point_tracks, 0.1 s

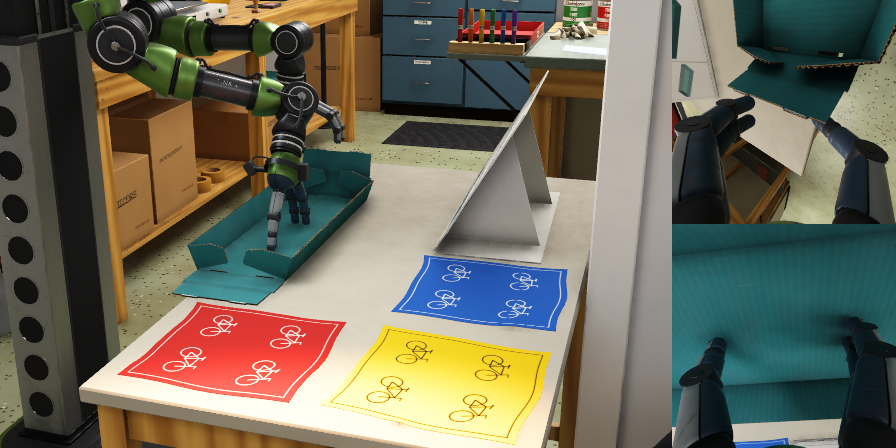R -94 10 1780, 2 94 34, 32 -33 89, 126, tips 0 -75 146, 12 74 147, -12 74 147. L -29 -174 2050, 53 84 12, -78 43 44, 63, tips 0 40 145, 12 -40 146, -12 -40 147. Base. Camera 621, -1 -94 -34
0: (283.5, 167.6, 1.740)
1: (270.9, 241.4, 1.716)
2: (299.4, 216.0, 1.845)
3: (0.000, -0.075, 0.146)
4: (0.012, 0.074, 0.147)
5: (-0.012, 0.074, 0.147)
10: (292.6, 96.7, 2.036)
11: (307.4, 152.5, 2.068)
12: (336.8, 134.6, 2.032)
13: (0.000, 0.040, 0.145)
14: (0.012, -0.040, 0.146)
15: (-0.012, -0.040, 0.147)
base: (0.000, 0.000, 0.000)

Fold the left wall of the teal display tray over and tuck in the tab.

0: (282.8, 170.7, 1.741)
1: (271.0, 243.6, 1.721)
2: (297.7, 219.6, 1.843)
3: (0.000, -0.070, 0.148)
4: (0.012, 0.070, 0.148)
5: (-0.012, 0.071, 0.148)
10: (290.4, 91.6, 2.010)
11: (304.1, 148.4, 2.043)
12: (334.1, 131.2, 2.007)
13: (0.000, 0.039, 0.145)
14: (0.012, -0.040, 0.147)
15: (-0.012, -0.041, 0.147)
